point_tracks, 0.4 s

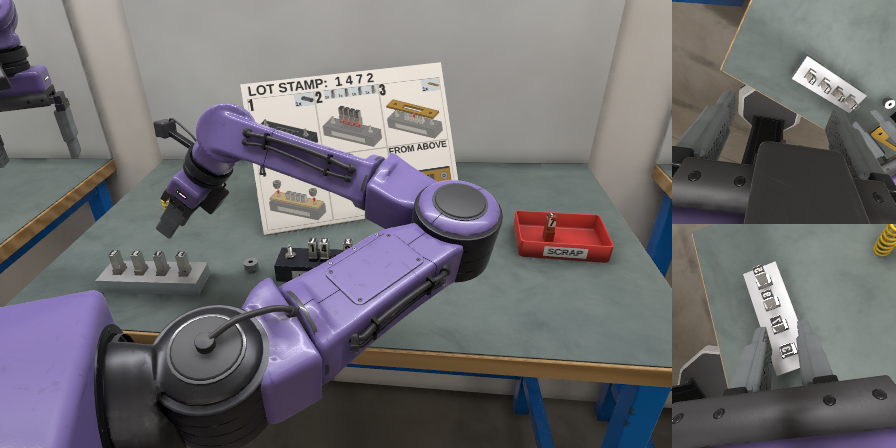R -265 -3 798, -56 59 58, 30 -51 80, 28. L -459 -110 754, 5 85 52, 97 -17 19, 94. Camera 519, -5 -85 -52
0: (201.8, 173.3, 0.728)
1: (163.7, 228.7, 0.779)
2: (180.5, 213.6, 0.818)
10: (5.5, 72.2, 0.692)
11: (76.3, 145.9, 0.765)
12: (-3.7, 156.8, 0.744)

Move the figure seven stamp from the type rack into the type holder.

0: (186.3, 183.6, 0.751)
1: (147.4, 241.3, 0.789)
2: (160.4, 225.7, 0.830)
10: (5.6, 72.6, 0.692)
11: (76.4, 146.2, 0.765)
12: (-3.6, 157.1, 0.744)
